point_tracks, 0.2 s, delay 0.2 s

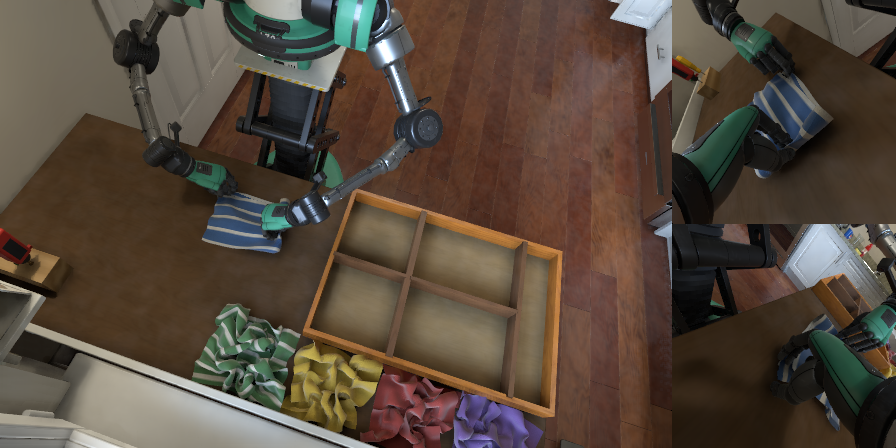R -337 -102 1185, -3 47 88, 100 -3 5, 36, tips 15 21 124, 24 72 125, 6 72 125, -10 41 66, -21 39 59. L -157 8 1126, -7 46 88, 95 30 -8, 0, tips 17 -36 125, 22 -51 126, 7 -50 126, -12 -47 122, -28 -49 109. Base. Camera 1764, 7 -47 -88
0: (209.1, 163.2, 1.080)
1: (209.2, 188.2, 1.184)
2: (228.7, 187.8, 1.187)
3: (0.015, 0.021, 0.124)
4: (0.024, 0.072, 0.125)
5: (0.006, 0.072, 0.125)
6: (-0.010, 0.041, 0.066)
7: (-0.021, 0.039, 0.059)
10: (275.5, 204.1, 1.020)
11: (281.5, 227.2, 1.125)
12: (274.6, 225.0, 1.127)
13: (0.017, -0.036, 0.125)
14: (0.022, -0.051, 0.126)
15: (0.007, -0.050, 0.126)
16: (-0.012, -0.047, 0.122)
17: (-0.028, -0.049, 0.109)
base: (0.000, 0.000, 0.000)

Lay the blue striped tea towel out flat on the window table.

0: (209.3, 164.1, 1.082)
1: (211.0, 188.9, 1.187)
2: (227.2, 188.6, 1.189)
3: (0.015, 0.027, 0.124)
4: (0.024, 0.068, 0.125)
5: (0.006, 0.068, 0.125)
6: (-0.010, 0.041, 0.065)
13: (0.019, -0.069, 0.109)
14: (0.019, -0.031, 0.116)
15: (0.005, -0.039, 0.121)
16: (-0.012, -0.046, 0.122)
